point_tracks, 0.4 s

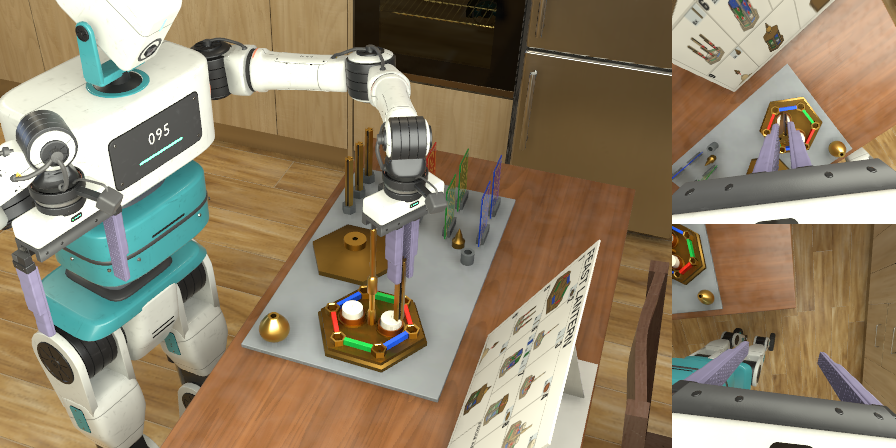R -352 103 1235, 1 79 61, -57 50 -65, 128. L 106 78 1442, 1 79 61, -79 38 -48, 15. Base. Camera 1997, -1 -79 -61
0: (67.5, 229.0, 1.162)
1: (122.5, 268.4, 1.282)
2: (42.3, 327.0, 1.187)
10: (402.2, 212.4, 1.368)
11: (391.3, 275.0, 1.433)
12: (407.5, 266.4, 1.450)
base: (0.000, 0.000, 0.000)

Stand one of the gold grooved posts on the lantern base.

0: (67.1, 229.2, 1.161)
1: (122.2, 268.5, 1.282)
2: (42.1, 327.2, 1.187)
10: (381.7, 236.6, 1.352)
11: (375.0, 297.2, 1.420)
12: (384.4, 292.1, 1.430)
